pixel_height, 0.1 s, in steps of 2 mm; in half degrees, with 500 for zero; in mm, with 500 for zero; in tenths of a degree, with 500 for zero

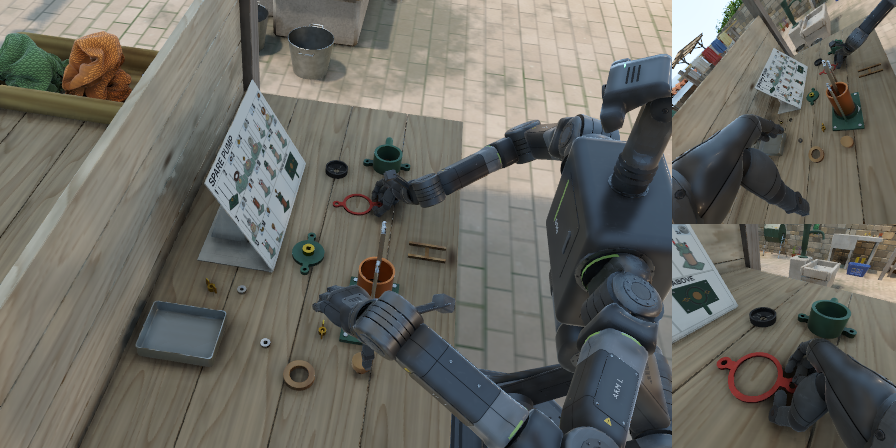R 174 1243 1307, -53 85 -2, -4 0 100, 17, tips 18 25 106, 17 69 107, 6 44 74, -10 41 66, -21 39 60. L 78 895 636, -3 100 8, 39 9 -91, 96, tips 15 13 123, 21 -105 125, 4 -106 125, -13 -107 122, -28 -104 103. Base. Camera 2000, 4 71 70, 100 -6 0

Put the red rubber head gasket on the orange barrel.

R372206377500500500496t499504500i500496500m500500500r499499500l500500499 L351331553t500500500i500498500m500500501r500501500l500498500 B500500500
